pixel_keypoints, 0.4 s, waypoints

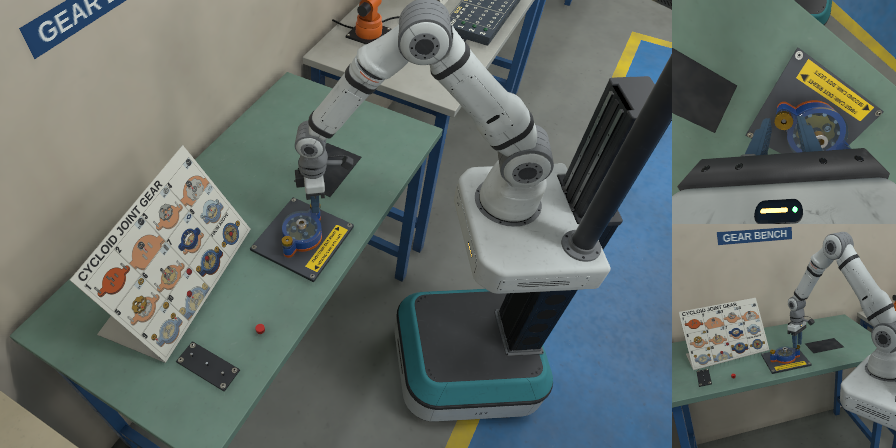R -57 -59 1475, 1 63 78, 12 77 -62, 36. Base. Camera 1199, 0 -63 -78

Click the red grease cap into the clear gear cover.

R464438450462474453471498454 B500500500
